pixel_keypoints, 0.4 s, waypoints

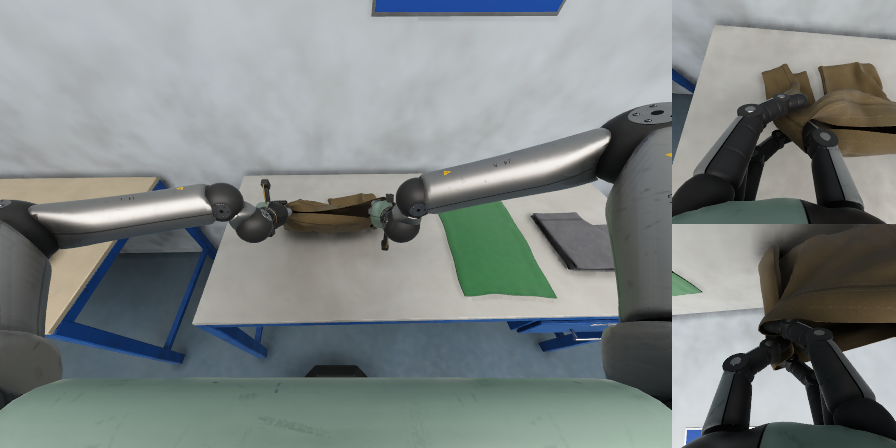R 141 -46 710, 1 -21 98, -100 0 1, 0, tips 0 -1 141, 23 -12 141, 0 12 150, -23 -12 140. L -175 -44 710, 0 -20 98, 100 0 0, 0, tips 0 -2 142, 23 14 139, 0 -13 151, -23 14 139. Base. Head 0 52. Camera 1578, 0 -61 -79

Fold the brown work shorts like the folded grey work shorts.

R552513502546501503540502503t500519487i500498499m500473487r500497499 L433514502447503502441503502t500481486i500500500m500530486r500500500 B500500500 E500500
